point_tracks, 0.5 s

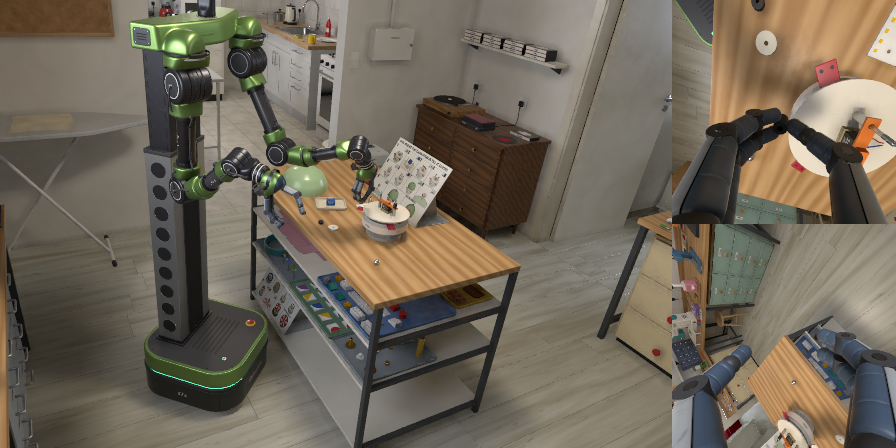R -141 -24 1662, 49 86 12, -80 39 46, 72, tips 0 -45 145, 12 44 147, -12 44 147. L 107 -103 2192, -14 89 43, 76 -18 63, 6, tips 0 11 144, 12 -12 146, -12 -12 147. Base. Camera 1093, 9 -88 -47
0: (269.6, 181.2, 1.647)
1: (300.7, 209.3, 1.641)
2: (278.0, 221.0, 1.683)
3: (0.000, -0.045, 0.145)
4: (0.012, 0.044, 0.147)
5: (-0.012, 0.044, 0.147)
10: (366.2, 170.3, 2.140)
11: (363.6, 197.3, 2.200)
12: (358.9, 198.3, 2.184)
13: (0.000, 0.011, 0.144)
14: (0.012, -0.012, 0.146)
15: (-0.012, -0.012, 0.147)
base: (0.000, 0.000, 0.000)

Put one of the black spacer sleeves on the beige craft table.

0: (269.7, 181.2, 1.647)
1: (300.9, 209.2, 1.641)
2: (278.0, 221.0, 1.683)
5: (-0.012, 0.045, 0.147)
10: (347.2, 197.4, 2.134)
11: (344.2, 223.7, 2.193)
12: (341.1, 225.0, 2.179)
13: (0.000, 0.007, 0.142)
14: (0.012, -0.009, 0.144)
15: (-0.012, -0.007, 0.145)
